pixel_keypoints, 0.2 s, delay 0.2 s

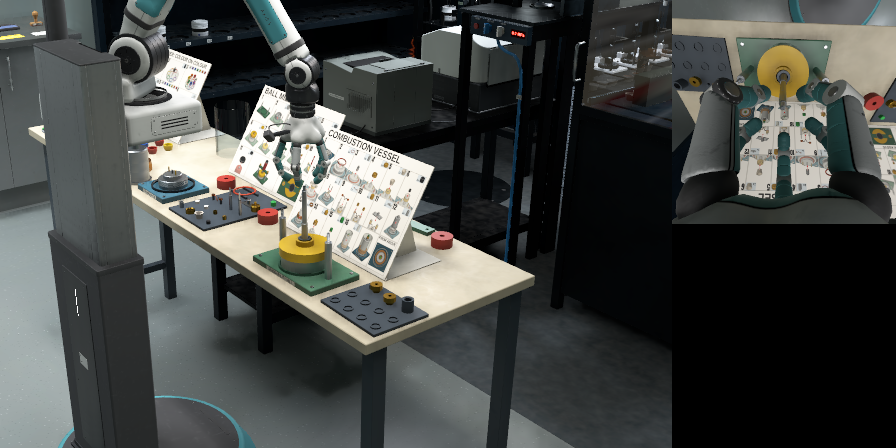R -78 -117 2173, 0 92 39, 25 -38 89, 59, tips 0 -38 147, 35 -12 146, 22 30 147, -22 30 146, -36 -12 146. Base. Camera 1855, 1 -92 -40

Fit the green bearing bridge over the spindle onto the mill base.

R466343497460426490473404503t500486500i514496500m509513500r491513500l485495500 B500500500
